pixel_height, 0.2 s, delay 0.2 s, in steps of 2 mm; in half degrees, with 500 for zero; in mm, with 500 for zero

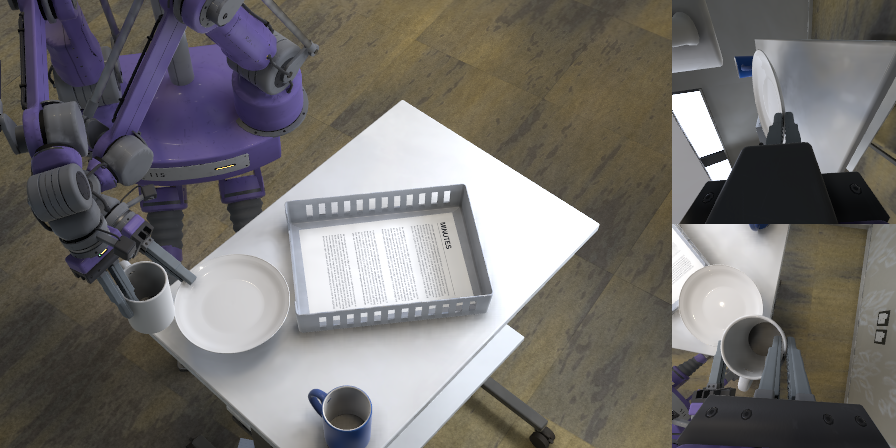R -348 1240 801, 25 95 -18, -59 0 -81, 7. L -290 1370 942, 77 42 -48, -36 91 22, 3. Camera 2225, -2 79 61, 100 2 0

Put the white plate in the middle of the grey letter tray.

R129305493500500500493 L207263442499488500497
